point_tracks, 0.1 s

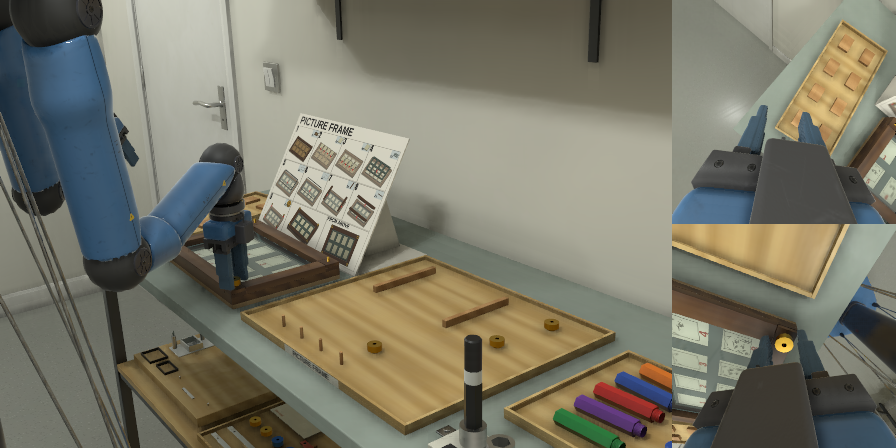R -193 102 1514, 6 94 33, -44 32 -84, 38. L -517 -159 1954, 29 61 74, 90 9 -43, 46. Base. Camera 1470, -5 -95 -31
0: (226.2, 217.0, 1.475)
1: (241.0, 271.5, 1.538)
2: (224.2, 282.9, 1.490)
10: (97.8, 123.2, 1.866)
11: (133.6, 158.4, 1.940)
12: (112.3, 156.8, 1.969)
base: (0.000, 0.000, 0.000)

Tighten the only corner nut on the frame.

0: (226.5, 217.1, 1.475)
1: (237.6, 271.3, 1.541)
2: (228.0, 283.4, 1.488)
